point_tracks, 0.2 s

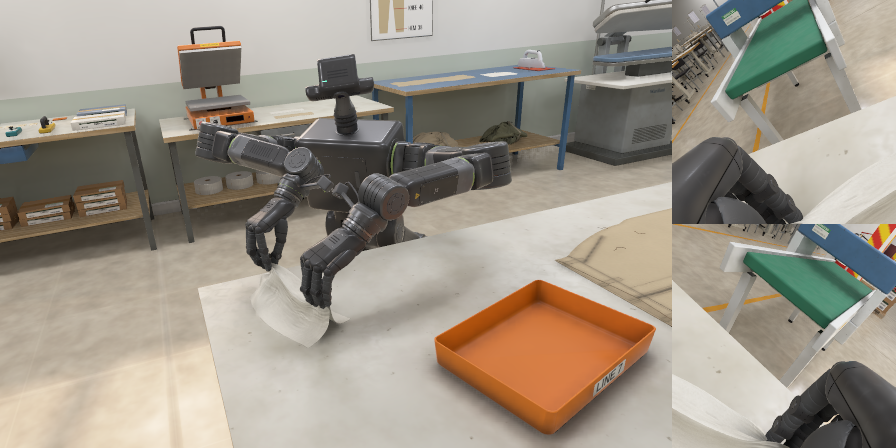R -140 83 1047, 1 98 18, -78 12 -62, 0, tips 15 38 125, 21 53 126, 3 52 125, -13 50 123, -28 49 109. L -39 132 918, -16 91 39, 80 -11 59, 0, tips 14 -37 125, 20 -51 126, 3 -51 126, -13 -47 122, -27 -48 109. Camera 1407, -6 -92 -39
0: (266.9, 206.1, 1.025)
1: (272.7, 261.5, 1.054)
2: (264.5, 263.1, 1.041)
3: (0.015, 0.038, 0.125)
4: (0.021, 0.053, 0.126)
5: (0.003, 0.052, 0.125)
6: (-0.013, 0.050, 0.123)
7: (-0.028, 0.049, 0.109)
10: (324.2, 236.3, 0.871)
11: (318.5, 293.3, 0.924)
12: (309.5, 295.4, 0.912)
13: (0.014, -0.037, 0.125)
14: (0.020, -0.051, 0.126)
15: (0.003, -0.051, 0.126)
16: (-0.013, -0.047, 0.122)
17: (-0.027, -0.048, 0.109)

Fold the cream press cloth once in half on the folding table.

0: (266.5, 196.0, 1.018)
1: (266.1, 253.4, 1.037)
2: (257.8, 253.7, 1.024)
3: (0.019, 0.071, 0.109)
4: (0.019, 0.033, 0.117)
5: (0.004, 0.045, 0.122)
6: (-0.013, 0.047, 0.122)
10: (324.7, 224.9, 0.862)
11: (312.0, 284.5, 0.907)
12: (303.0, 285.2, 0.894)
13: (0.016, -0.054, 0.119)
14: (0.020, -0.040, 0.122)
15: (0.004, -0.045, 0.123)
16: (-0.013, -0.048, 0.122)
